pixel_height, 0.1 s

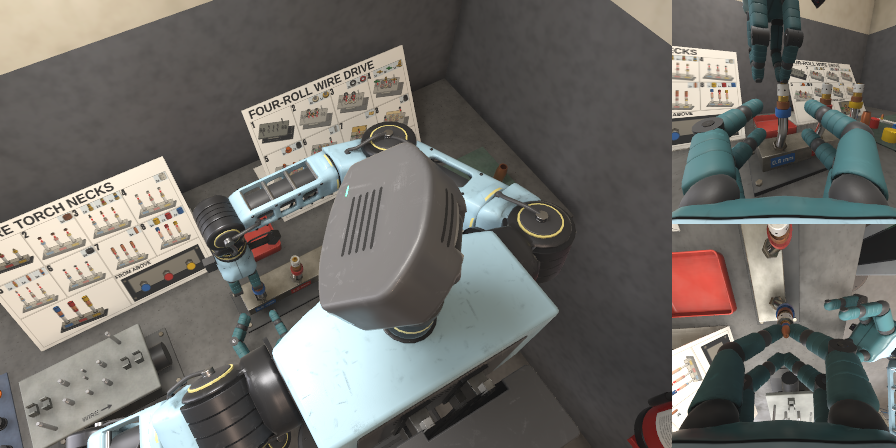R -202 902 399, 0 100 0, 43 0 -90, 2, tips 18 -7 130, 19 11 131, -19 4 130, -19 -5 130. L -174 959 336, -11 -22 97, 99 0 11, 42, tips 19 29 131, 19 -30 132, -19 -29 131, -19 29 131. Base. Camera 1079, -2 86 50, 100 2 0

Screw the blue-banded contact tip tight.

R243275177501525499498t501520489i498468479m500470479r500530479 L259318120500500500499t500500500i500500500m500500500r500500500 B500500500
